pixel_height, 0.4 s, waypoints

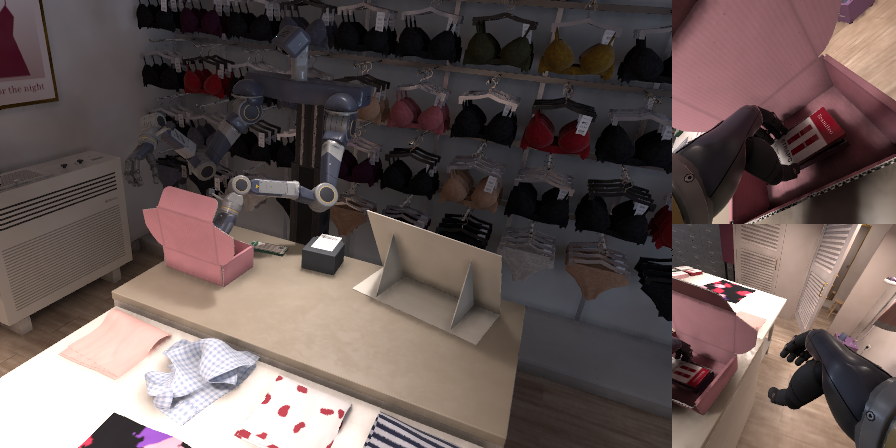R -604 582 1533, 31 89 -33, -44 -18 -88, 52, tips 15 13 124, 20 81 125, 4 81 125, -12 81 121, -27 83 109. L -347 768 1393, 0 100 0, 45 0 89, 50, tips 16 -14 124, 21 -78 126, 4 -78 126, -12 -74 122, -28 -90 109. Base. Camera 820, 3 41 91, 100 -7 0

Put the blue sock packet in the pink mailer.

R147180238500500500501t500500500i500500500m500500500r500500500l500500500 L215252051500500500502t500502500i500498500m500498500r500499500l500499500 B500500500
